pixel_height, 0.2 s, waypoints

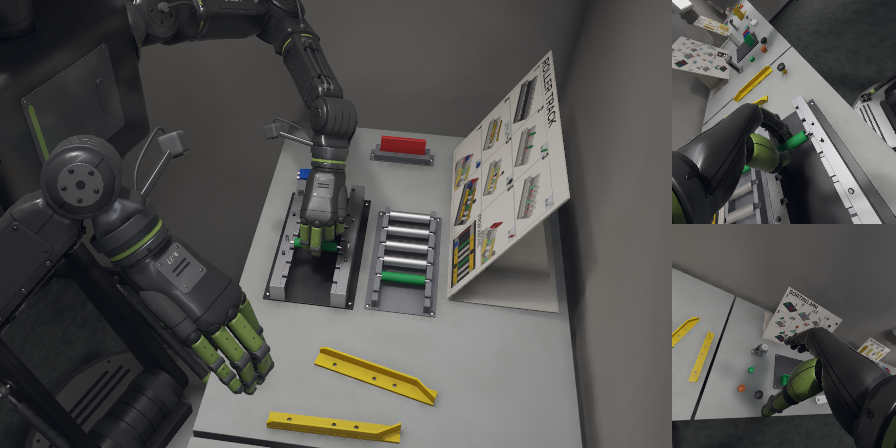R -119 618 459, 0 100 0, 89 0 -47, 96, tips 15 -12 123, 21 106 124, 4 106 125, -13 107 122, -28 104 102. L -28 929 913, -1 100 0, 14 0 99, 13, tips 15 -34 124, 23 -62 125, 6 -61 125, -10 -43 56, -22 -42 51. Base. Camera 991, 1 70 72, 100 -1 0

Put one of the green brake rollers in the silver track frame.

R214342373500500500500 L314241061500501500487t501489496i499504499m499506497r500501500l501500500 B500500500
